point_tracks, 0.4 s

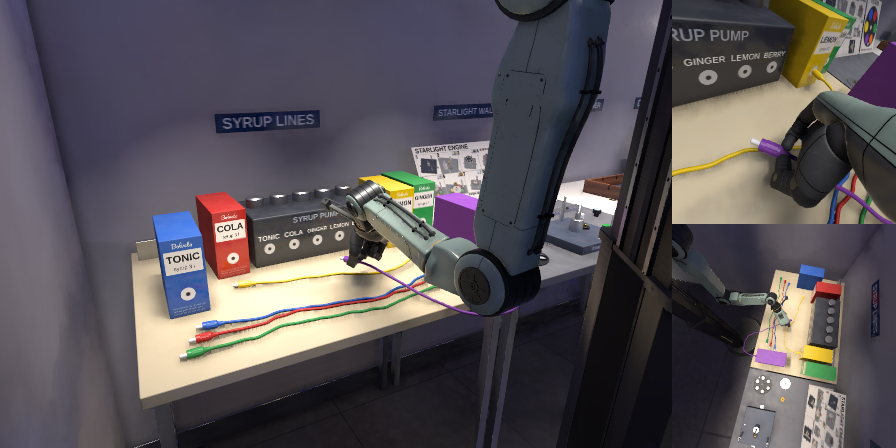R 56 106 1103, -25 86 44, 53 -26 81, 1, tips 22 42 129, 24 69 132, 8 54 76, -14 52 67. Base. Camera 1364, -1 -94 -33
0: (369.1, 224.1, 1.050)
1: (354.1, 264.4, 1.094)
2: (357.9, 261.7, 1.111)
3: (0.022, 0.042, 0.129)
4: (0.024, 0.069, 0.132)
5: (0.008, 0.054, 0.076)
6: (-0.014, 0.052, 0.067)
base: (0.000, 0.000, 0.000)

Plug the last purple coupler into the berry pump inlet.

0: (374.5, 213.3, 1.112)
1: (362.7, 251.0, 1.165)
2: (368.2, 249.7, 1.176)
3: (0.025, 0.062, 0.118)
4: (0.028, 0.049, 0.119)
